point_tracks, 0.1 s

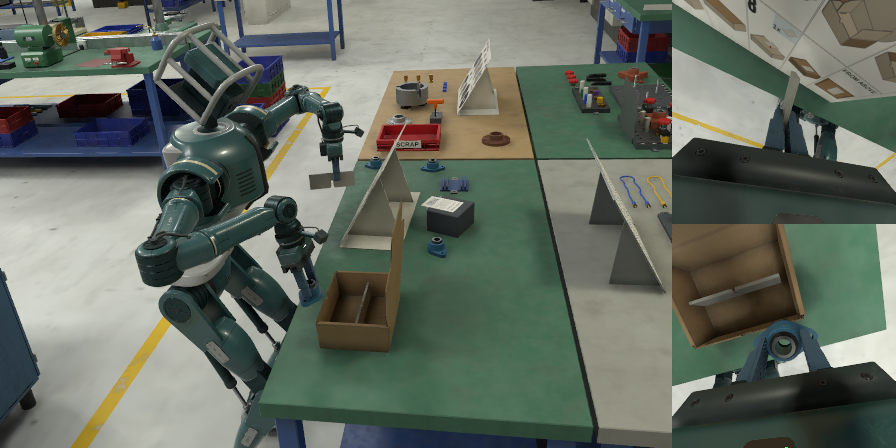R -63 149 1539, 31 88 37, -26 45 -85, 45. L 2 -153 2044, 8 89 46, 5 45 -89, 5. Base. Camera 986, -8 -88 -46
0: (292.3, 242.0, 1.494)
1: (312.7, 278.2, 1.567)
2: (304.8, 292.6, 1.512)
10: (332.6, 139.5, 1.989)
11: (336.0, 176.6, 2.033)
12: (335.6, 173.6, 2.055)
base: (0.000, 0.000, 0.000)

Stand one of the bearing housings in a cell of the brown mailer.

0: (292.0, 241.3, 1.494)
1: (311.8, 278.6, 1.562)
2: (305.2, 290.7, 1.516)
10: (332.5, 139.4, 1.989)
11: (335.9, 176.2, 2.035)
12: (335.5, 173.8, 2.053)
base: (0.002, -0.024, 0.004)
